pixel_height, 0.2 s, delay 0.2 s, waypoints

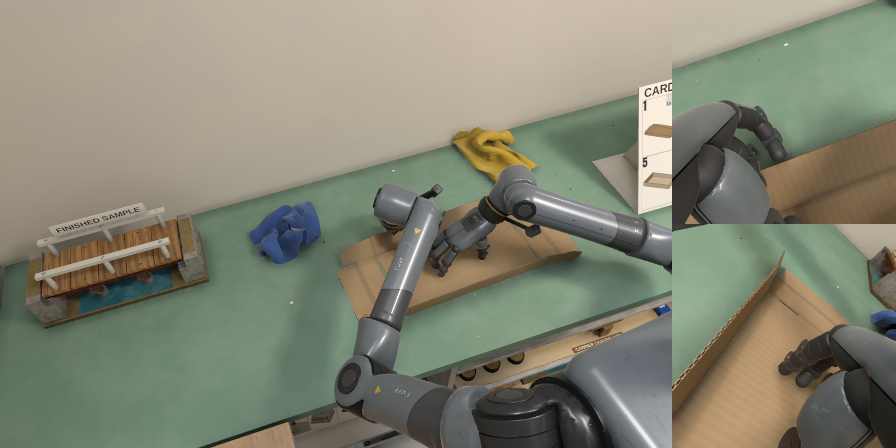R 214 1010 702, -3 100 0, -95 -2 -31, 89, tips 17 -7 123, 28 99 125, 6 99 125, -17 99 121. L 104 986 773, 38 92 -8, 41 -24 -88, 30, tips 17 -15 108, 27 -77 109, 6 -44 75, -13 -40 66. Camera 1027, -5 77 63, 100 7 0

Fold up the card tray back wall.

R459264000499499499485t495512501i500500500m500496502r500500500 L411235035498502500496t500501501i499508499m500501501r500500499
